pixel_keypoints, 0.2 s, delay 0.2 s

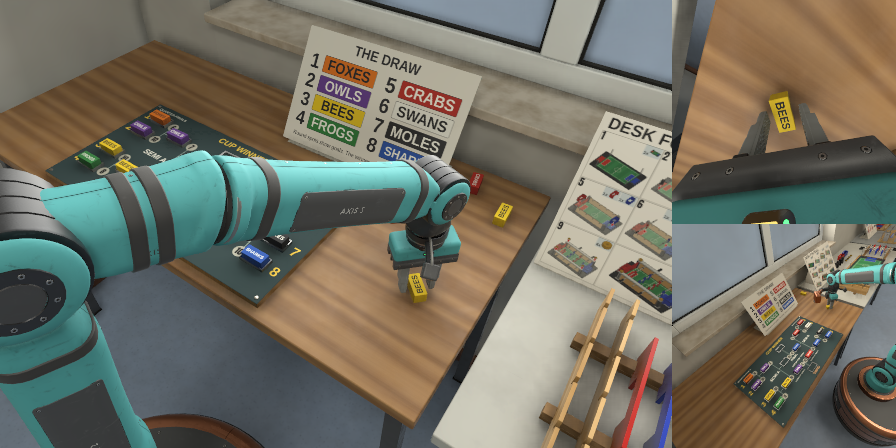R 146 106 923, -1 70 71, -98 12 -13, 42. Camera 1556, 0 -70 -71

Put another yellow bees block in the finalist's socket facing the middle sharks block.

R588517498584583496574586501
